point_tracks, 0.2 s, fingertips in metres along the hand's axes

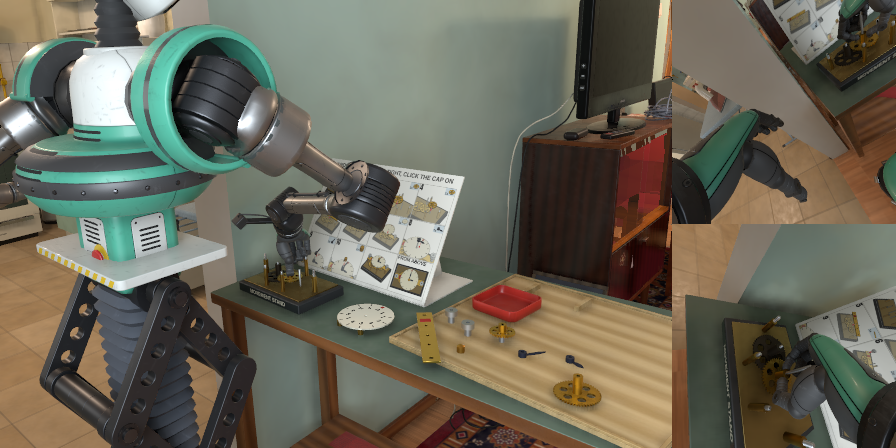R -106 117 1421, 13 95 29, -8 -28 96, 4, tips 17 32 106, 18 58 108, 6 43 74, -10 40 66, -21 39 59. L -432 49 1455, 4 95 29, -68 24 -69, 96, tips 15 12 123, 21 -106 124, 4 -106 125, -13 -107 122, -28 -104 102. Base. Camera 1390, -5 -96 -29
0: (282.3, 224.4, 1.386)
1: (290.2, 274.7, 1.409)
2: (290.1, 270.9, 1.432)
3 thumb: (0.017, 0.032, 0.106)
4 index: (0.018, 0.058, 0.108)
5 middle: (0.006, 0.043, 0.074)
6 ring: (-0.010, 0.040, 0.066)
7 little: (-0.021, 0.039, 0.059)
10: (148.9, 195.2, 1.419)
11: (133.7, 250.1, 1.414)
12: (176.3, 237.2, 1.495)
13 thumb: (0.015, 0.012, 0.123)
14 index: (0.021, -0.106, 0.124)
15 middle: (0.004, -0.106, 0.125)
16 ring: (-0.013, -0.107, 0.122)
17 little: (-0.028, -0.104, 0.102)
base: (0.000, 0.000, 0.000)

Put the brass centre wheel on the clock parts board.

0: (282.2, 224.5, 1.386)
1: (290.1, 274.4, 1.411)
2: (290.1, 271.3, 1.430)
3 thumb: (0.018, 0.038, 0.104)
4 index: (0.019, 0.052, 0.105)
5 middle: (0.006, 0.043, 0.072)
6 ring: (-0.010, 0.040, 0.063)
7 little: (-0.021, 0.039, 0.057)
10: (148.8, 195.2, 1.419)
11: (133.6, 250.1, 1.414)
12: (176.3, 237.2, 1.495)
